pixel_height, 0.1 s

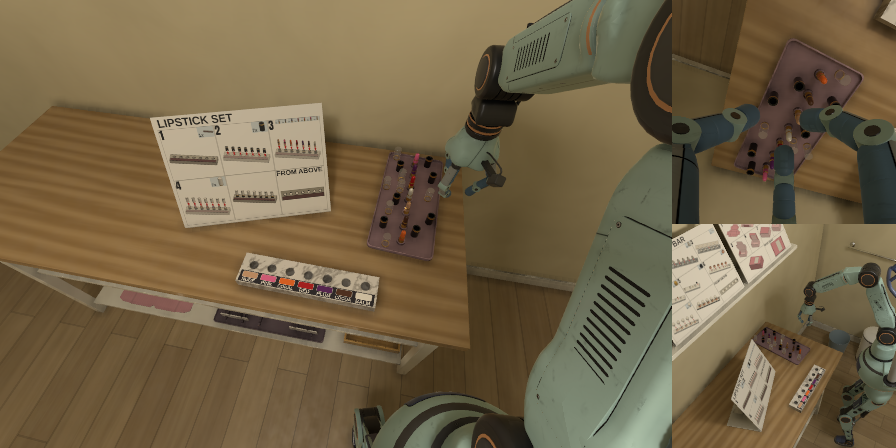R 254 507 439, 0 100 0, -94 0 34, 35, tips 0 -31 146, 20 12 145, -20 12 145. Base. Head -3 56. Camera 746, 0 83 56, 100 0 0

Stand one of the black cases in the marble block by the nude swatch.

R454185239500500500497t500503501i500500502m500500502 B500500500
